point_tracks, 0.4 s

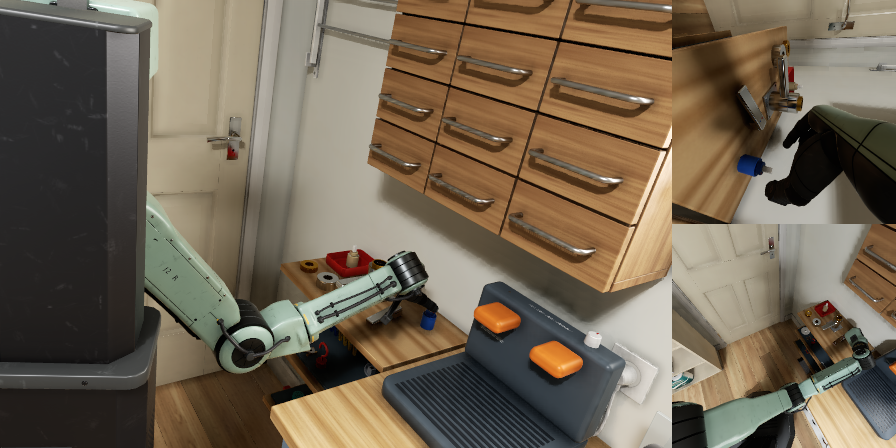R 206 176 1262, 60 51 62, -45 -41 79, 41, tips 19 15 149, 20 97 150, 8 52 89, -13 48 79. Base. Camera 701, 16 -91 -38
0: (394.1, 273.8, 1.188)
1: (428.2, 303.1, 1.238)
2: (413.4, 289.8, 1.286)
3: (0.019, 0.015, 0.149)
4: (0.020, 0.097, 0.150)
5: (0.008, 0.052, 0.089)
6: (-0.013, 0.048, 0.079)
base: (0.000, 0.000, 0.000)

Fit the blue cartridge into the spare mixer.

0: (396.9, 277.6, 1.191)
1: (430.9, 306.7, 1.241)
2: (416.2, 293.4, 1.289)
3: (0.020, 0.014, 0.149)
6: (-0.014, 0.048, 0.078)
